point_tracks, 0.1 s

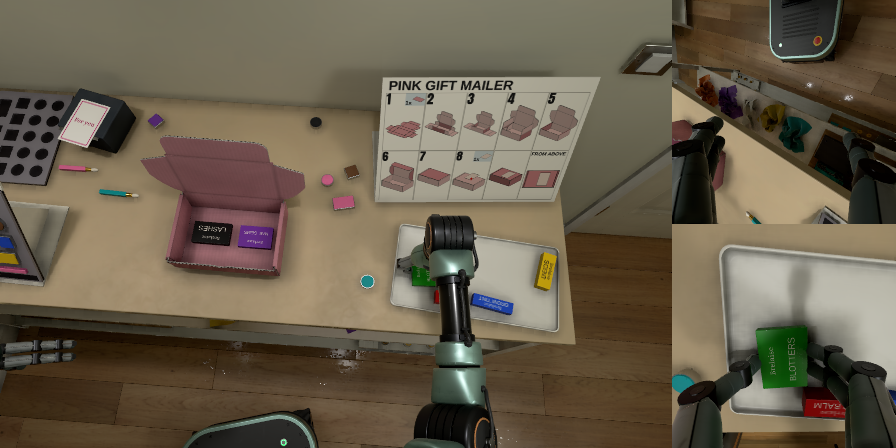R 193 101 1010, 0 35 94, 100 3 -1, 47, tips 0 -33 145, 12 31 146, -12 31 146. L -561 256 881, 46 23 86, -87 30 38, 126, tips 0 75 145, 12 -74 147, -12 -74 147. Base. Camera 1004, 0 -34 -94
0: (434.4, 253.5, 0.897)
1: (408.0, 268.6, 1.010)
2: (438.7, 269.5, 1.010)
3: (0.000, -0.033, 0.145)
4: (0.012, 0.031, 0.146)
5: (-0.012, 0.031, 0.146)
10: (-31.0, 358.4, 0.778)
11: (17.2, 364.3, 0.909)
12: (65.5, 349.8, 0.853)
13: (0.000, 0.075, 0.145)
14: (0.012, -0.074, 0.147)
15: (-0.012, -0.074, 0.147)
base: (0.000, 0.000, 0.000)

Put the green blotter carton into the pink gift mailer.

0: (437.2, 247.4, 0.861)
1: (412.9, 263.8, 0.974)
2: (437.7, 264.3, 0.974)
3: (0.000, -0.022, 0.143)
4: (0.012, 0.022, 0.144)
5: (-0.012, 0.023, 0.144)
10: (-30.9, 358.3, 0.778)
11: (17.2, 364.2, 0.909)
12: (65.6, 349.8, 0.853)
